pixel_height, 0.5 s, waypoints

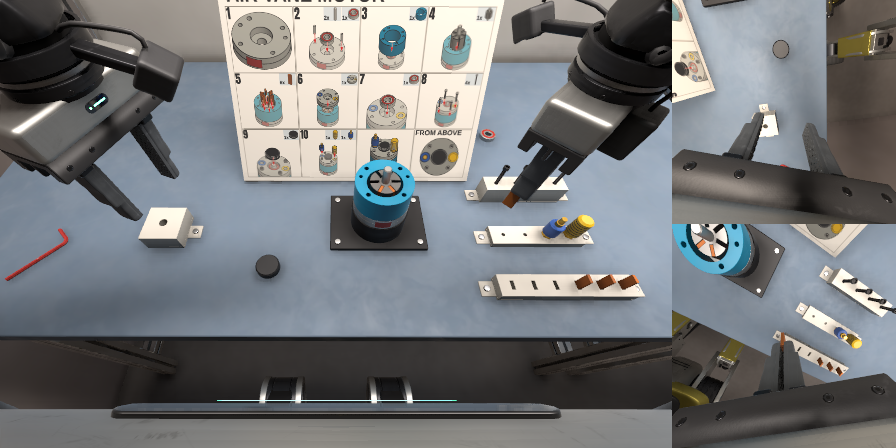R 214 257 218, 1 100 -1, 74 0 68, 3. L -199 245 204, 0 100 0, -36 0 -93, 50. Base. Head 0 57. Camera 437, 0 84 54, 100 0 0

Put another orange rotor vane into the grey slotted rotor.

R439148185500431501497 L146186193 B500500500 E500500
